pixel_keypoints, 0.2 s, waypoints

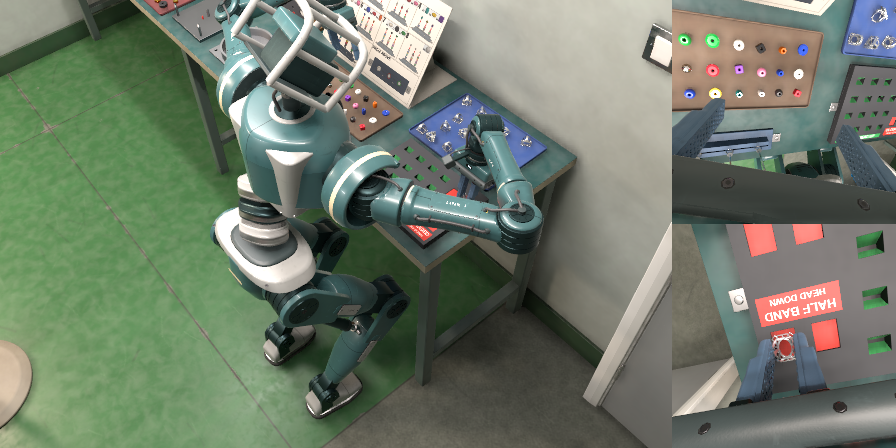R 319 -67 1683, -10 72 69, -61 -59 53, 20. L 29 -465 1830, 26 79 56, 47 40 -78, 110. Base. Camera 1343, -7 -62 -78

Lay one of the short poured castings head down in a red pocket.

R638406505631468506623456504 B500500500
